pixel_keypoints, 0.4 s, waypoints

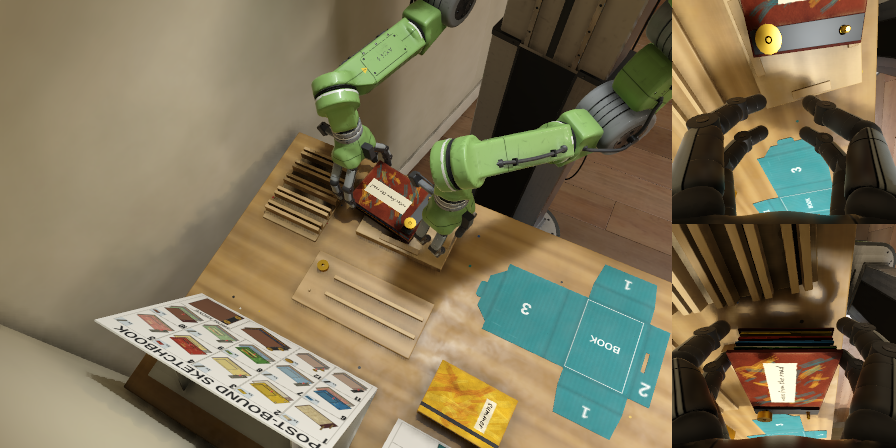R 61 -98 1130, 25 54 81, 62 -72 29, 104, tips 19 -60 146, 18 60 147, -18 63 146, -18 -64 146. L 210 21 1004, 9 45 89, 73 -64 24, 34, tips 19 25 147, 18 -25 147, -18 -25 146, -18 25 147. Base. Camera 1014, -9 -45 -89

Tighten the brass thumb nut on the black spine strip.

R512385495510468494539409496i500500500m500494502r500505501 L612471500t500500500i500500500m500500500r500501500 B500500500
